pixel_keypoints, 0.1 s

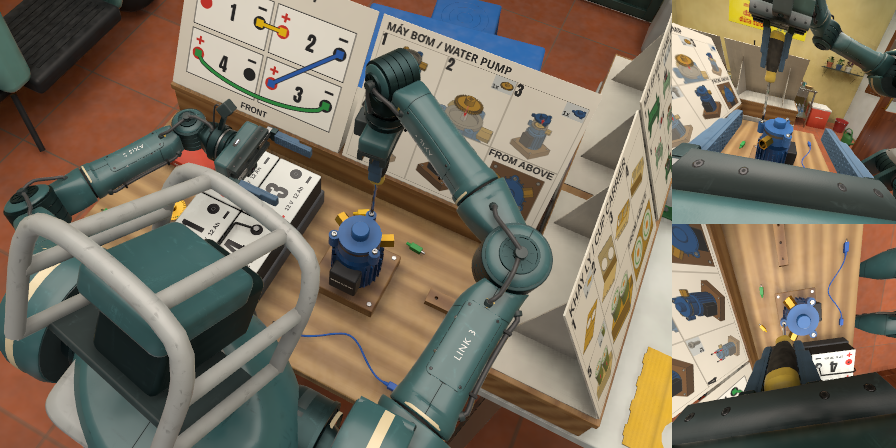R 72 -95 1057, -3 53 85, -39 78 -50, 29. L -84 -88 1130, 88 41 -22, -47 75 -48, 110. Base. Camera 1163, 3 -52 -85

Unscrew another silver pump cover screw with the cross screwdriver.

R549341500546408492538417508 L395386500434464500470387500
